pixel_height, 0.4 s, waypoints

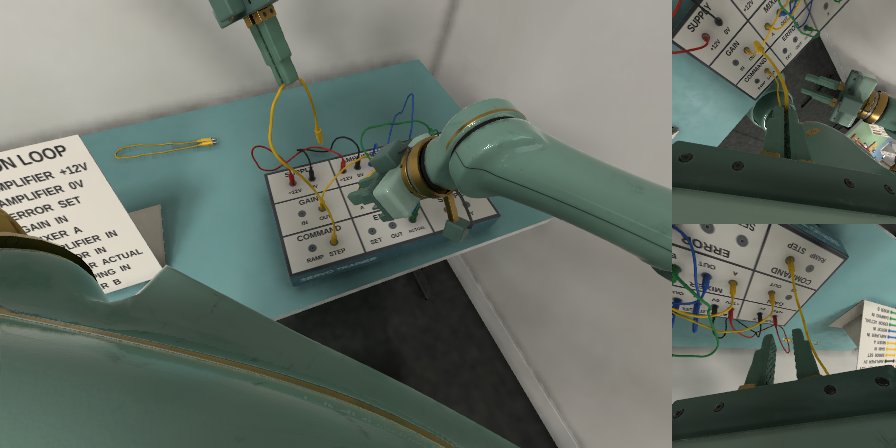R 40 375 273, -50 79 35, -57 0 -82, 21. L -67 243 368, 35 87 -34, 71 -49 -51, 3. Base. Head 26 60. Camera 606, 0 87 50, 100 0 0

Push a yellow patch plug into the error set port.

R332125287500535501500 L284073363500500500497 B500500500 E500500
